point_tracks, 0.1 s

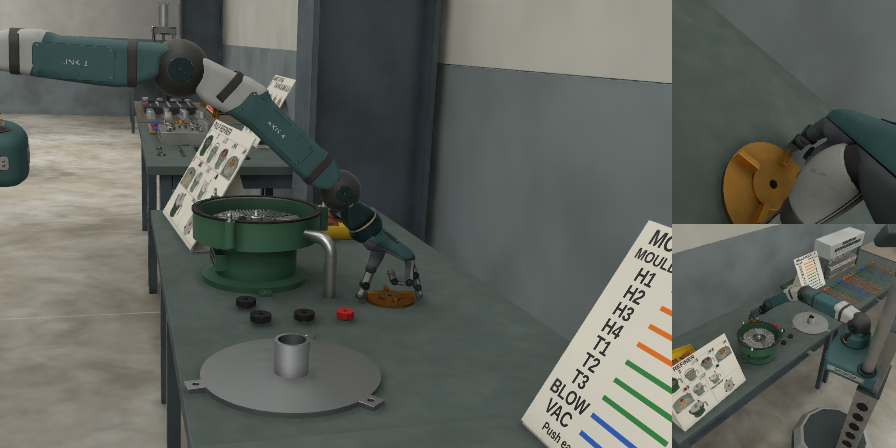R 106 134 1505, -5 96 27, 98 1 17, 72, tips 15 -12 123, 15 105 123, 6 44 74. Base. Camera 482, 4 -97 -23
0: (393.9, 232.9, 1.473)
1: (366.3, 292.1, 1.497)
2: (412.0, 291.8, 1.513)
3: (0.015, -0.012, 0.123)
4: (0.015, 0.105, 0.123)
5: (0.006, 0.044, 0.074)
base: (0.000, 0.000, 0.000)

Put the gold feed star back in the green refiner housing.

0: (393.8, 233.0, 1.473)
1: (370.4, 292.1, 1.498)
2: (408.0, 291.8, 1.511)
3: (0.015, 0.000, 0.125)
4: (0.015, 0.091, 0.126)
5: (0.006, 0.044, 0.073)
